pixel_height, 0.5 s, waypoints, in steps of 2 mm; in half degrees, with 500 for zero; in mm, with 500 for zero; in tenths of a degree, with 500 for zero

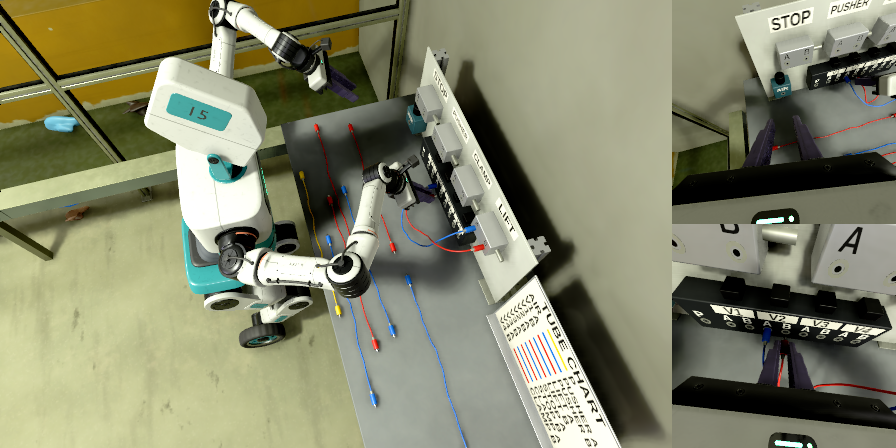R 241 1174 668, 65 74 17, 25 1 -97, 14. L 13 1008 937, 66 74 8, 13 0 -99, 34. Base. Camera 2109, -3 90 44, 100 3 0

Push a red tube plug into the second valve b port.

R431194467500500500486 L351091551500501500501 B500500500
